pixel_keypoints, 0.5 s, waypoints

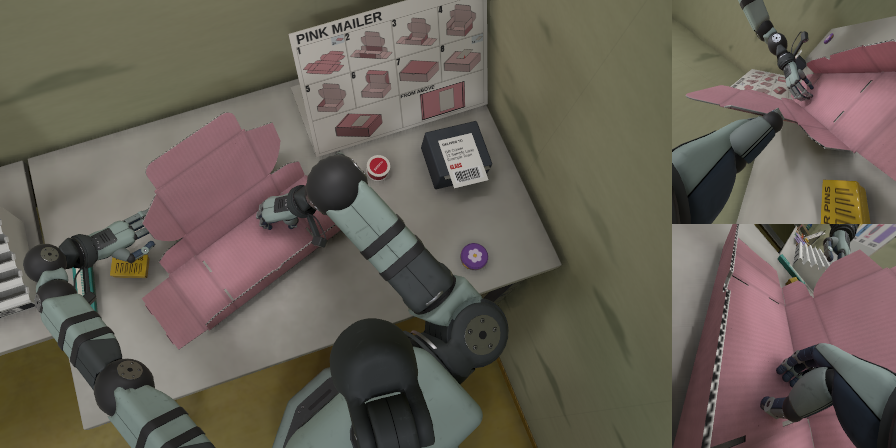R -121 2 1403, 1 32 95, -100 -6 3, 33, tips 12 16 105, 18 62 105, 3 62 105, -10 63 102. L -398 44 1313, 21 16 96, -75 65 6, 36, tips 44 -74 62, 18 -119 84, 4 -126 89, -15 -119 85. Base. Camera 2143, 0 -33 -95

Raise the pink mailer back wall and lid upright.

R439476510460506508433504509t501500500i502503501m501501501r500500500 L271517503293544503314515502t501500501i502497496m500500500r500500500 B500500500
